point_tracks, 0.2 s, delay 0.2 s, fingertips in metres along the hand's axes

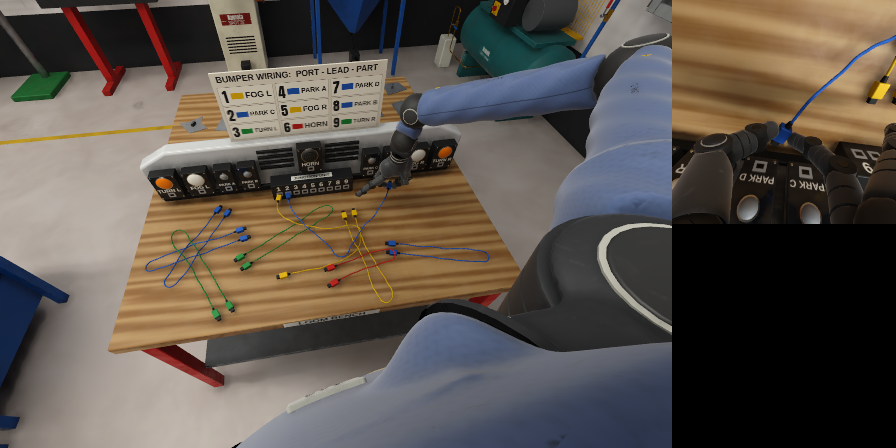R 204 -143 1119, 1 40 92, -98 20 -8, 66, tips 0 -18 174, 15 126 155, -15 15 177. Base. Head -30 53. Camera 1750, 0 -60 -80
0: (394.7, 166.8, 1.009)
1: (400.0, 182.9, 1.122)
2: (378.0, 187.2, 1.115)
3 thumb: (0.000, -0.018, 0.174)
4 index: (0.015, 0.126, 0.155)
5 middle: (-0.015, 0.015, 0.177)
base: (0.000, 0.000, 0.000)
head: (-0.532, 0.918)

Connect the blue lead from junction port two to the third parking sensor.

0: (391.7, 162.3, 1.011)
1: (389.3, 177.7, 1.131)
2: (374.9, 185.8, 1.106)
3 thumb: (0.000, -0.014, 0.173)
5 middle: (-0.015, 0.010, 0.175)
